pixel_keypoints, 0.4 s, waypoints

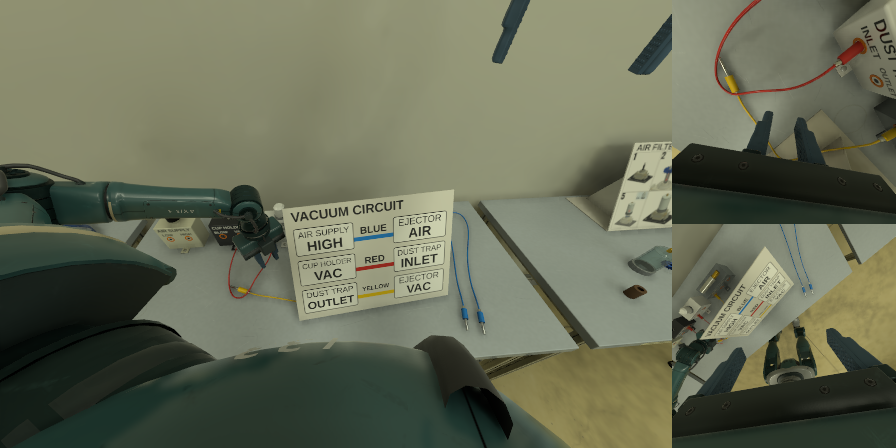R 234 -171 223, 0 70 72, 92 29 -28, 110. L -187 97 620, 0 67 74, 75 -49 44, 31. Base. Head 24 46. Camera 603, 0 -70 -72

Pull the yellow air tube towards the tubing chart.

R869061502 L404552461420577475407601459 B500500500 E500499
